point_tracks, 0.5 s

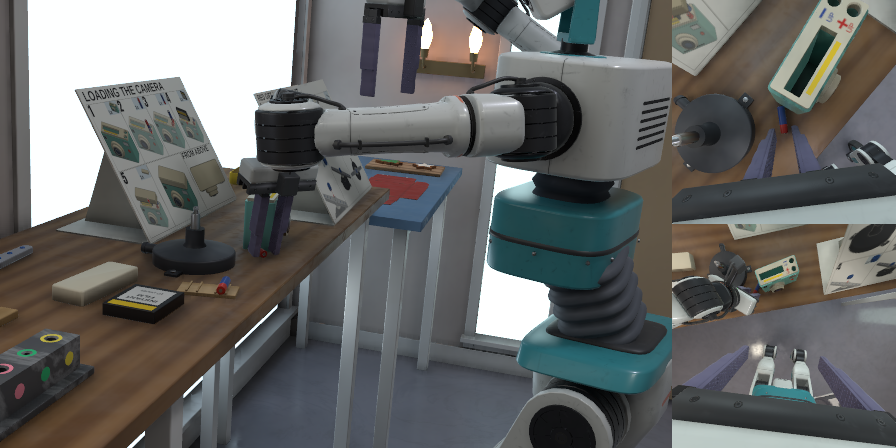R 91 -236 1429, -8 97 25, 55 -17 82, 128. L -126 41 1453, -20 88 43, 83 -8 55, 29. Base. Camera 430, 8 -97 -25
0: (394.1, 15.7, 1.399)
1: (365.3, 88.2, 1.369)
2: (408.1, 85.5, 1.489)
10: (275.2, 185.0, 1.402)
11: (275.7, 244.9, 1.467)
12: (251.3, 247.5, 1.440)
base: (0.000, 0.000, 0.000)

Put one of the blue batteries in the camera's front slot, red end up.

10: (275.8, 188.0, 1.404)
11: (274.5, 247.7, 1.468)
12: (252.5, 249.9, 1.443)
